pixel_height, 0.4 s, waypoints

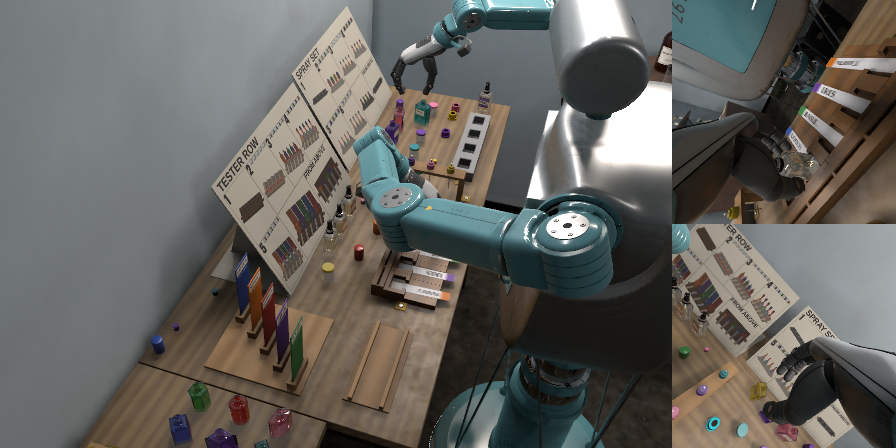R 186 792 1362, 0 100 0, -98 0 19, 42, tips 15 18 124, 24 75 125, 7 75 125. L 187 959 1089, 10 95 29, -93 -2 36, 42, tips 15 -18 124, 24 -75 126, 6 -75 125. Base. Camera 1030, 0 67 74, 100 0 0

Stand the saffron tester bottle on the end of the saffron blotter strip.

R377130196500515500501t500499500i500500500m500500500 L420188154497474498500t500500500i500500500m500500500
